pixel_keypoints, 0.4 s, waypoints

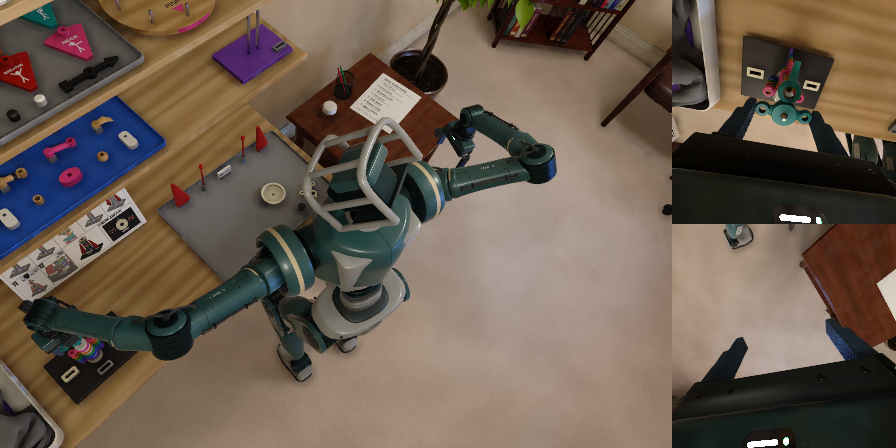R 384 -234 1691, -15 45 88, -39 -84 37, 110. L -669 294 1266, -14 45 88, 66 -61 43, 74. Base. Camera 1553, 15 -45 -88

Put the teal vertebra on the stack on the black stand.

R624364500 L226655515256655513226691516 B500500500
